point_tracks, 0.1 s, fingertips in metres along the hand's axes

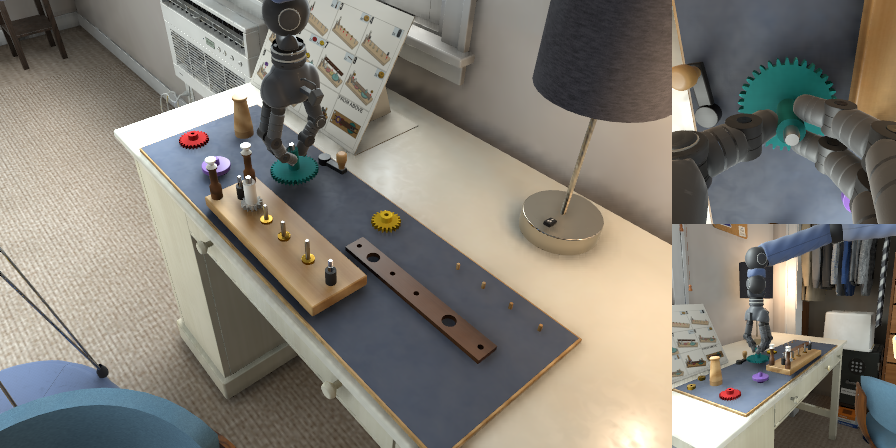R -79 -143 1089, 1 75 66, -81 39 -43, 9, tips 0 -15 176, 15 16 178, -15 16 178. Base. Camera 701, -1 -75 -66
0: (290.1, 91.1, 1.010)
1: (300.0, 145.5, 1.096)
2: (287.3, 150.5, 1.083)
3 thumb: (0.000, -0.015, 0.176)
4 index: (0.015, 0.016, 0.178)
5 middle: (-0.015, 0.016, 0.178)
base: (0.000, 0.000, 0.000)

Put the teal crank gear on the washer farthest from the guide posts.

0: (291.0, 90.1, 0.979)
1: (299.2, 146.9, 1.062)
2: (290.1, 150.5, 1.054)
3 thumb: (0.000, -0.007, 0.173)
4 index: (0.015, 0.011, 0.175)
5 middle: (-0.015, 0.009, 0.175)
base: (0.000, 0.000, 0.001)
